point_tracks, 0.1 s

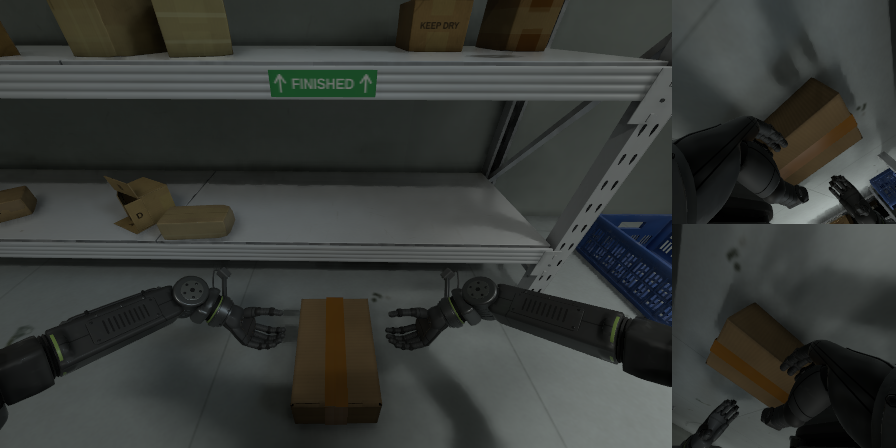R 128 228 606, -100 1 1, 1 83 56, 53, tips 13 8 105, 18 72 106, 4 75 106, -10 71 102, -23 69 92. L -130 226 605, 100 2 1, 3 -83 -55, 56, tips 13 -5 105, 17 -72 105, 4 -75 105, -11 -71 102, -23 -68 92. Base. Head 0 37. Camera 718, 0 -80 -60
0: (443.6, 321.8, 0.605)
1: (392.8, 312.1, 0.585)
2: (389.4, 332.0, 0.626)
3: (0.013, 0.008, 0.105)
4: (0.018, 0.072, 0.106)
5: (0.004, 0.075, 0.106)
6: (-0.010, 0.071, 0.102)
7: (-0.023, 0.069, 0.092)
10: (225.5, 321.1, 0.603)
11: (276.7, 311.2, 0.584)
12: (279.8, 332.0, 0.626)
13: (0.013, -0.005, 0.105)
14: (0.017, -0.072, 0.105)
15: (0.004, -0.075, 0.105)
16: (-0.011, -0.071, 0.102)
17: (-0.023, -0.068, 0.092)
base: (0.000, 0.000, 0.000)
head: (0.001, 0.640)

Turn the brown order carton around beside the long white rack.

0: (445.2, 327.3, 0.603)
1: (394.7, 321.7, 0.580)
2: (390.7, 334.3, 0.626)
3: (0.013, 0.012, 0.105)
4: (0.018, 0.068, 0.106)
5: (0.004, 0.070, 0.106)
6: (-0.010, 0.066, 0.102)
7: (-0.023, 0.064, 0.092)
10: (224.4, 327.6, 0.600)
11: (275.3, 321.3, 0.577)
12: (279.4, 334.3, 0.626)
13: (0.013, -0.009, 0.105)
14: (0.017, -0.068, 0.105)
15: (0.004, -0.070, 0.105)
16: (-0.011, -0.066, 0.102)
17: (-0.023, -0.063, 0.092)
